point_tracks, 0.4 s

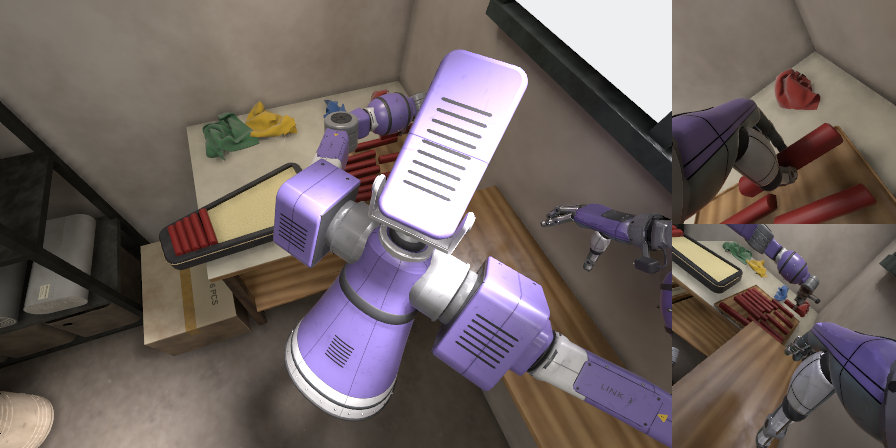R 498 41 713, -1 51 86, -43 -78 46, 96, tips 15 -12 123, 21 106 124, 4 106 125, -13 107 122. L 236 -355 1247, 0 51 86, 34 81 -48, 10, tips 15 -30 124, 15 -66 125, 7 -45 63, -10 -42 56. Base. Camera 1006, 0 -51 -86
0: (606.1, 212.1, 0.609)
1: (587.5, 264.6, 0.686)
2: (546.9, 221.2, 0.739)
3: (0.015, -0.012, 0.123)
4: (0.021, 0.106, 0.124)
5: (0.004, 0.106, 0.125)
6: (-0.013, 0.107, 0.122)
10: (403.4, 102.5, 1.143)
11: (399.4, 131.4, 1.240)
12: (395.9, 126.0, 1.254)
13: (0.015, -0.030, 0.124)
14: (0.015, -0.066, 0.125)
15: (0.007, -0.045, 0.063)
16: (-0.010, -0.042, 0.056)
base: (0.000, 0.000, 0.000)

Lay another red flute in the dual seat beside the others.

0: (606.0, 212.1, 0.609)
1: (587.4, 264.6, 0.686)
2: (546.9, 221.2, 0.739)
10: (385.6, 99.6, 1.124)
11: (382.3, 127.6, 1.225)
12: (379.5, 124.1, 1.234)
13: (0.015, -0.038, 0.122)
14: (0.016, -0.056, 0.123)
